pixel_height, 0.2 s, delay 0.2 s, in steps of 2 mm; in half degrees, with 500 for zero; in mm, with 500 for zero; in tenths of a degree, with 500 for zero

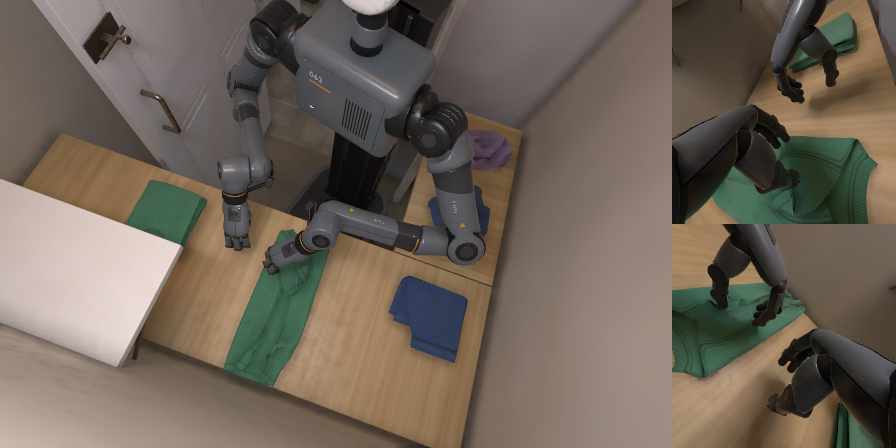R -180 1020 322, 0 100 0, -6 0 -100, 45, tips 17 16 124, 26 78 125, 6 78 125, -15 78 121. L -65 1018 253, 0 100 0, 94 0 33, 44, tips 16 -17 124, 26 -77 125, 6 -77 125, -15 -78 121. Base. Camera 1887, 8 94 33, 100 -8 0

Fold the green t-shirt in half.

R245233433500500500499t500500500i500501500m500501500r500501500 L283256434500500500499t500500500i500500500m500500500r500501500 B485500520
